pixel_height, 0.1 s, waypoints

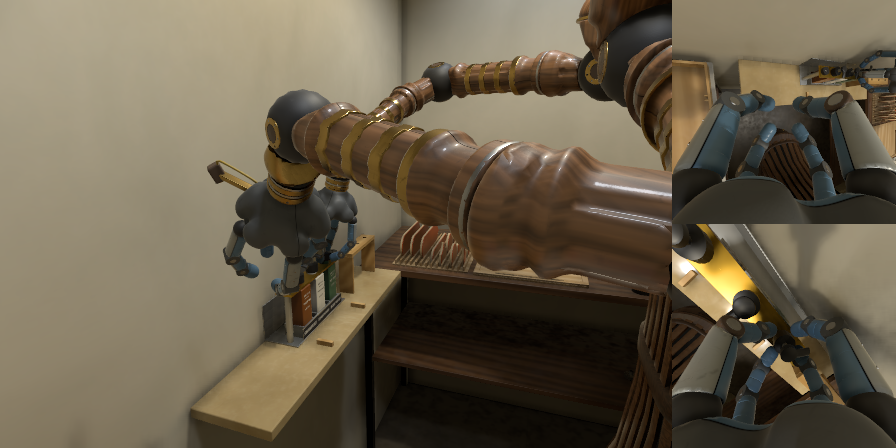R -47 394 1150, -22 97 10, 27 -4 96, 36, tips 0 -28 178, 28 -1 179, 3 27 177, -27 1 176. L -109 255 690, -25 79 56, -32 -61 72, 43, tips 0 31 179, 31 0 179, 0 -31 179, -31 0 179. Base. Camera 552, -1 27 96, 100 4 0

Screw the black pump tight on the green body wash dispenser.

R323252157510455495504t500498500i503500500m499502501r499500501 L272264297500500500501t500500500i500500500m500500500r500500500 B500500500
